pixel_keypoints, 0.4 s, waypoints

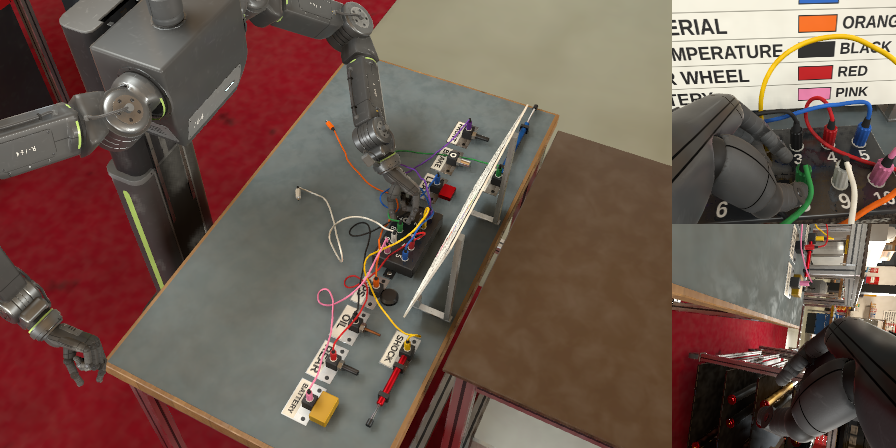R -467 293 1396, 16 98 12, 98 -17 10, 12, tips 13 22 105, 13 57 105, 6 36 62, -8 34 56, -18 33 50. L 151 -13 1693, -13 96 23, -98 -17 14, 11, tips 12 -23 104, 12 -56 105, 5 -36 64, -9 -34 54, -18 -34 47. Base. Camera 1381, -3 -63 -78

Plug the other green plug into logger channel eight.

R242638502245732501265727502i500500500m500500500r500500499l500500500 L565384489552459489563463490t500499500i500501500m500500501r500500502l500501502 B500500500
